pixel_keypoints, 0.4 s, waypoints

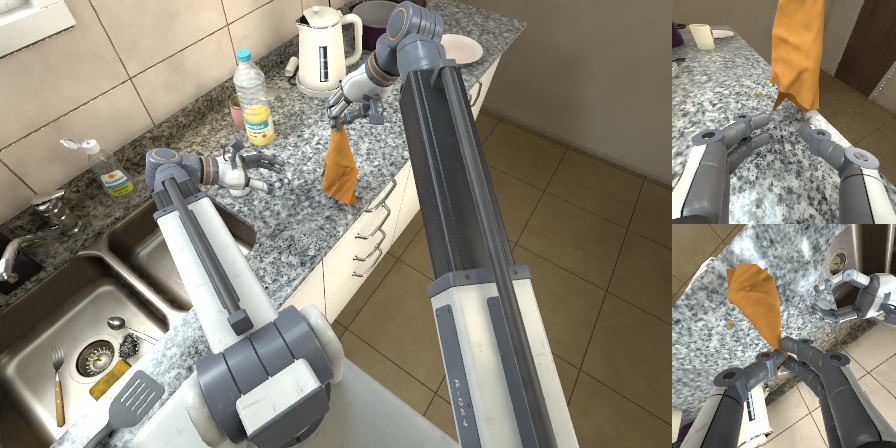R 8 -214 741, -45 31 84, -87 7 -49, 0, tips 0 -6 146, 12 4 147, -12 5 148. L -129 -116 829, 84 -4 54, 39 75 -54, 30, tips 0 24 146, 12 -23 147, -12 -23 146. Camera 1634, 0 -57 -82

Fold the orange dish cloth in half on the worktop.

R533293504507347503498346503t500506497i500494498m500494498 L394426512448437508444417503t500500500i500500500m500500500
